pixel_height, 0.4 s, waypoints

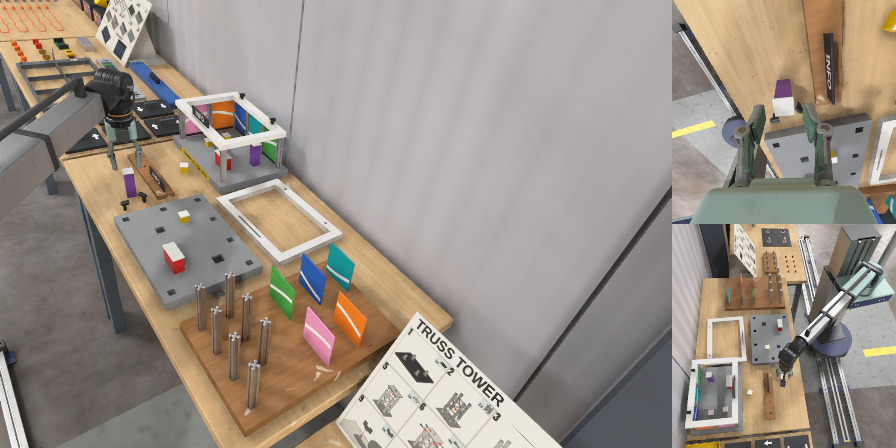R -482 722 1085, 0 100 0, 91 0 42, 49. Base. Camera 805, 9 61 78, 99 -15 0

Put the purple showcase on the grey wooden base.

R127173048500490500500 B500500500
